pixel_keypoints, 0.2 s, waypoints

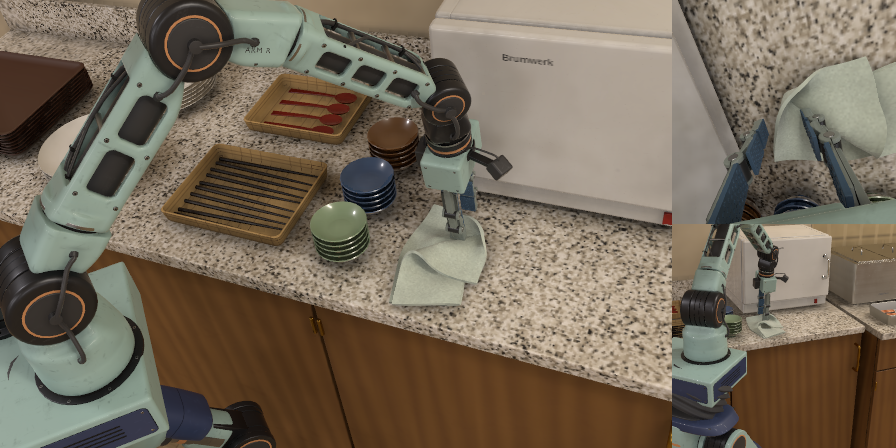R 203 -15 1234, 24 57 79, -37 80 -47, 47. Camera 1734, -16 -71 -69

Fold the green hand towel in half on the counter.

R617412501
